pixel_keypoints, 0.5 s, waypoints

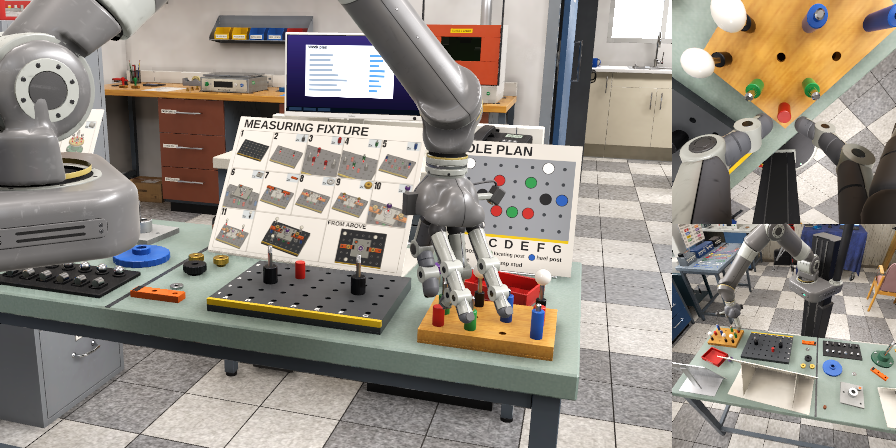R 154 97 1107, -2 96 26, 37 25 -89, 25, tips 0 -25 176, 30 124 157, 0 23 178, -30 125 157. Base. Camera 440, 1 -97 -26

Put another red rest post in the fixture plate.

R604505506593610508609627504t500499500i500500500m500500500 B500500500
